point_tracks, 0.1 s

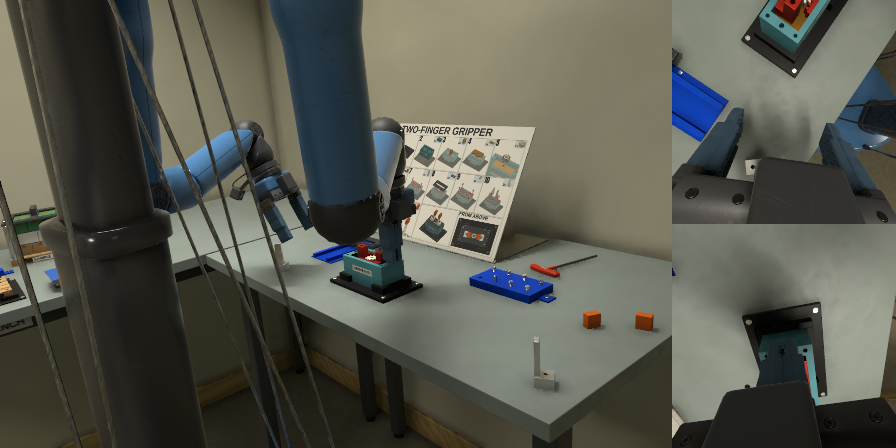R 107 58 1091, 10 96 27, -80 24 -55, 4. L -83 11 1218, 48 88 2, -48 29 -83, 80. Base. Camera 1238, -10 -96 -27
0: (386.4, 192.4, 1.058)
1: (395.8, 251.8, 1.098)
2: (386.3, 255.3, 1.084)
10: (268.7, 178.8, 1.215)
11: (282.7, 235.5, 1.176)
12: (308.2, 221.6, 1.259)
base: (0.000, 0.000, 0.000)

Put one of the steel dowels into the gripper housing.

0: (386.1, 195.0, 1.059)
1: (394.9, 254.6, 1.097)
2: (387.0, 257.5, 1.086)
10: (269.0, 178.8, 1.215)
11: (283.0, 235.4, 1.177)
12: (308.4, 221.6, 1.260)
